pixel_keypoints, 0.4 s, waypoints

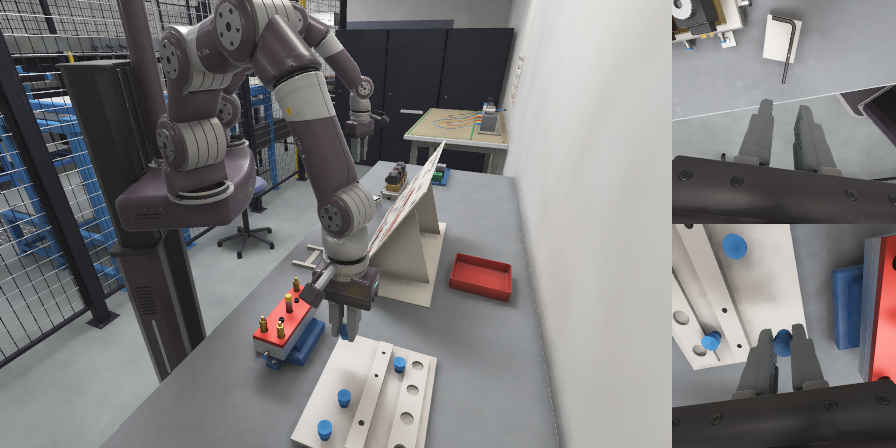R 16 178 579, 0 89 46, -93 -17 34, 18. L 78 -231 1173, 0 88 47, -68 34 -65, 24. Base. Camera 1353, 0 -89 -47

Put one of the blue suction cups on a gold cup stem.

R500515482506610490494605479 L523345500 B500500500
